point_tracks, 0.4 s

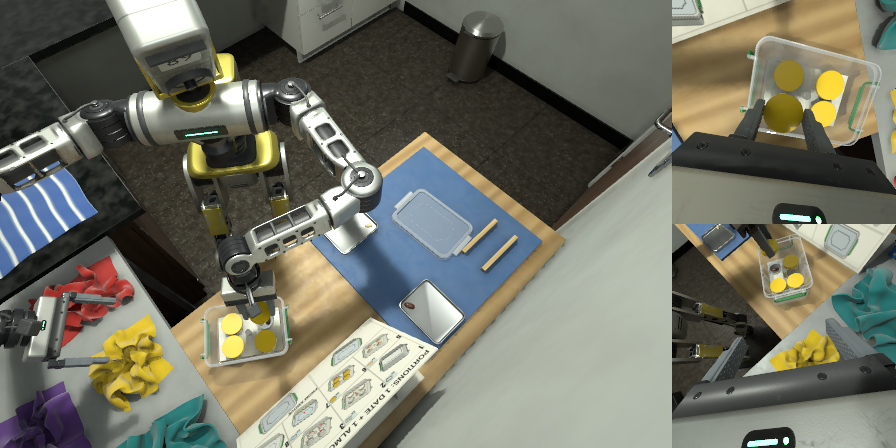R -477 219 747, 70 22 68, 16 88 -45, 110. L -182 208 854, 6 70 71, -99 15 -6, 52. Base. Camera 960, -1 -45 -89
0: (30.3, 327.6, 0.666)
1: (108.1, 298.2, 0.776)
2: (100.1, 361.9, 0.718)
10: (246.1, 280.9, 0.769)
11: (242.7, 313.3, 0.852)
12: (273.2, 308.4, 0.856)
base: (0.000, 0.000, 0.000)

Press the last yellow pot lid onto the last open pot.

0: (30.2, 327.6, 0.666)
1: (108.0, 298.2, 0.776)
2: (100.1, 361.8, 0.718)
10: (246.9, 281.3, 0.775)
11: (245.6, 313.2, 0.858)
12: (271.6, 309.0, 0.862)
